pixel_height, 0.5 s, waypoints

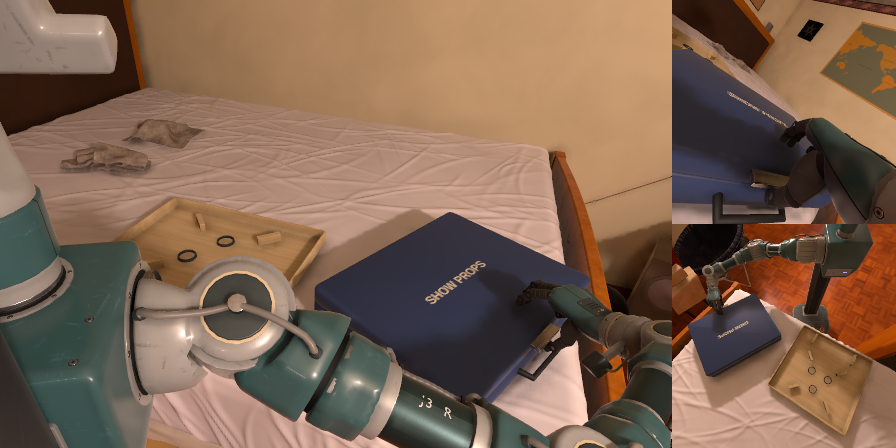R 386 561 579, -20 86 48, -33 -52 79, 72, tips 14 3 124, 24 90 125, 6 89 125, -10 40 66, -21 39 60. Base. Camera 648, 2 53 85, 100 -4 0

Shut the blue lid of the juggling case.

R535325080500500500494t501506501i500500500m500499500r500500500l500500500
